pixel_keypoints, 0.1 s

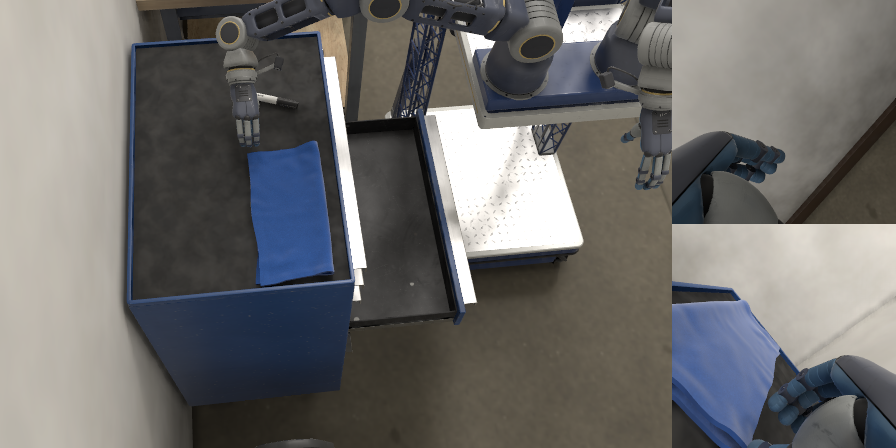R -181 -191 1565, 2 77 64, 12 64 -76, 25, tips 13 20 104, 18 58 105, 3 58 105, -10 59 102. L 543 -114 1304, -3 46 88, -12 -88 46, 81, tips 13 10 103, 18 -89 104, 3 -89 105, -11 -90 102. Camera 1745, 3 -47 -88

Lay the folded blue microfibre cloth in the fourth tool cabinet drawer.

R416298485421353494421376494t500500500m500501500r500500500 L823347500786371500803440500
